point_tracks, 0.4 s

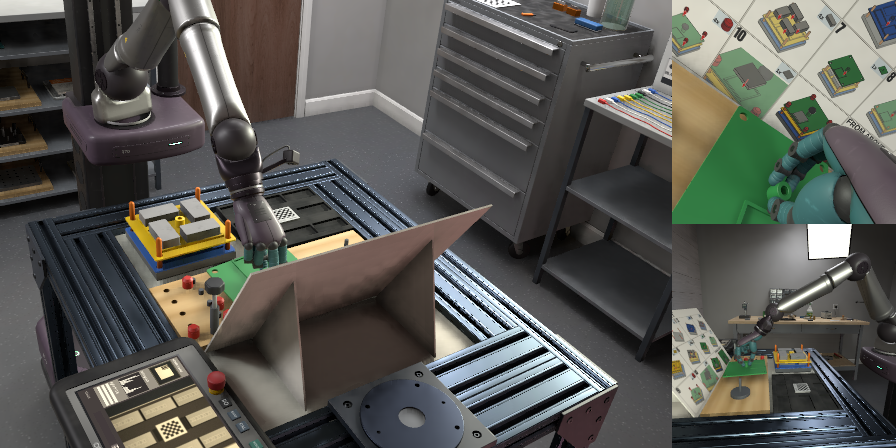R -123 83 1246, -9 84 54, 53 50 -69, 9, tips 14 36 124, 24 59 125, 6 62 125, -10 42 56, -22 42 51. Base. Camera 1643, 9 -84 -53
0: (269.1, 212.3, 1.181)
1: (262.6, 264.9, 1.256)
2: (270.1, 273.7, 1.236)
3: (0.014, 0.036, 0.124)
4: (0.024, 0.059, 0.125)
5: (0.006, 0.062, 0.125)
6: (-0.010, 0.042, 0.056)
7: (-0.022, 0.042, 0.051)
base: (0.000, 0.000, 0.000)

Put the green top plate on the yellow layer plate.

0: (269.8, 202.7, 1.170)
1: (264.4, 257.8, 1.241)
2: (269.6, 263.8, 1.228)
3: (0.016, 0.052, 0.118)
4: (0.023, 0.052, 0.123)
5: (0.005, 0.055, 0.122)
6: (-0.011, 0.043, 0.055)
7: (-0.021, 0.042, 0.051)
